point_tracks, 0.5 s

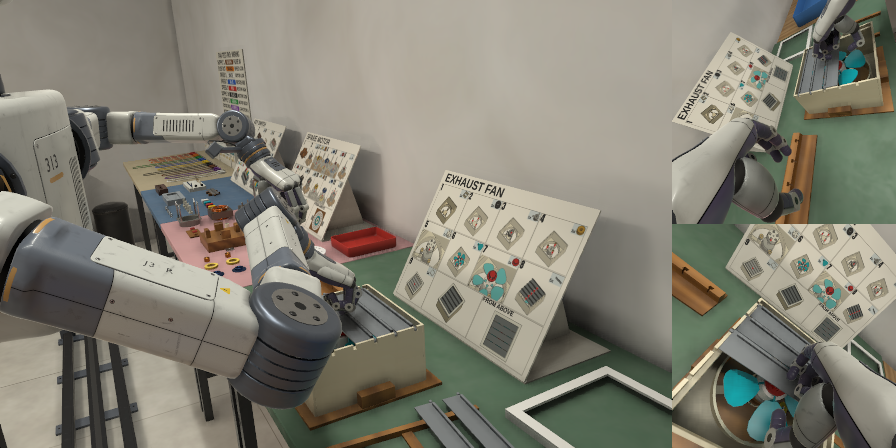R -12 162 972, 2 96 27, 91 -12 39, 24, tips 17 20 107, 17 73 107, 6 44 74, -10 40 66, -21 39 60. L -113 -5 1229, 9 95 29, -86 -8 50, 42, tips 15 -19 124, 23 -76 125, 6 -75 125, -10 -40 66, -21 -39 59. Base. Camera 1346, -8 -95 -29
0: (326.4, 251.4, 0.940)
1: (315.7, 321.9, 0.963)
2: (339.7, 317.0, 0.980)
3: (0.017, 0.020, 0.107)
4: (0.017, 0.073, 0.107)
5: (0.006, 0.044, 0.074)
6: (-0.010, 0.040, 0.066)
7: (-0.021, 0.039, 0.060)
10: (275.2, 165.1, 1.193)
11: (270.0, 219.6, 1.244)
12: (293.9, 221.7, 1.213)
13: (0.015, -0.019, 0.124)
14: (0.023, -0.076, 0.125)
15: (0.006, -0.075, 0.125)
16: (-0.010, -0.040, 0.066)
17: (-0.021, -0.039, 0.059)
base: (0.000, 0.000, 0.000)

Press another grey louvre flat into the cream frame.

0: (331.5, 252.7, 0.944)
1: (320.4, 322.8, 0.967)
2: (344.4, 318.0, 0.985)
3: (0.017, 0.019, 0.107)
4: (0.016, 0.074, 0.108)
7: (-0.021, 0.039, 0.059)
10: (275.5, 165.2, 1.194)
11: (270.2, 219.7, 1.244)
12: (294.1, 221.9, 1.214)
14: (0.024, -0.076, 0.125)
17: (-0.021, -0.039, 0.060)
